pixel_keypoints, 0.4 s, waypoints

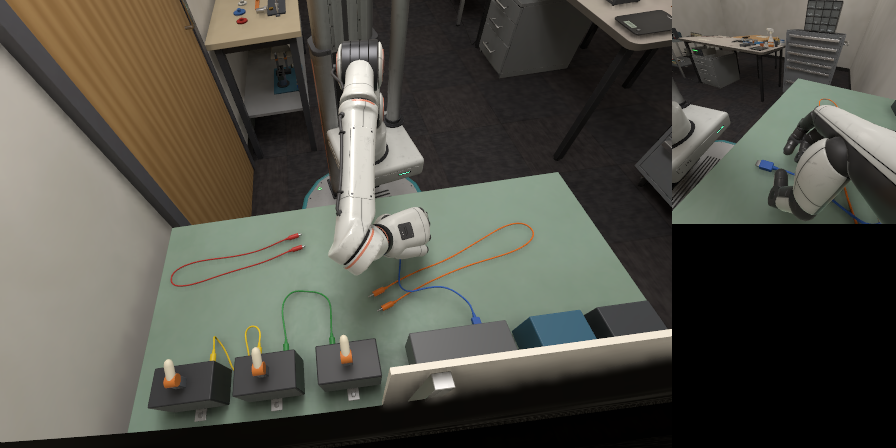R 151 8 839, -3 8 100, 97 -25 5, 15, tips 24 41 154, 24 92 157, 9 62 106, -14 57 94, -30 55 85. Base. Camera 748, -9 -56 -82

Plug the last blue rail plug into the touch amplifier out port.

R565497564549503555558499556t500500500i500500500m500500499l500500500
